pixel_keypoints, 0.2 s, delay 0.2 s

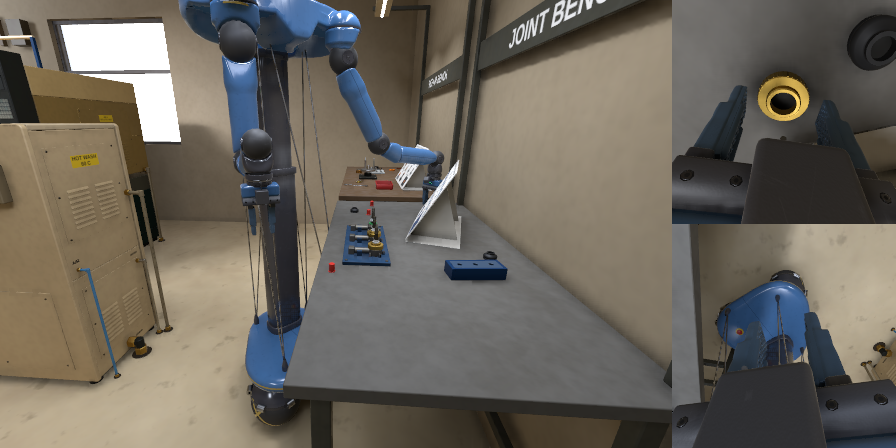R -198 13 841, 0 95 31, -94 10 -32, 38. L 481 -103 1560, -1 95 32, 63 25 -73, 66. Base. Camera 424, 0 -95 -31

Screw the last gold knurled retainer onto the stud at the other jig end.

R423441500 L595438504597475514590471495 B500500500
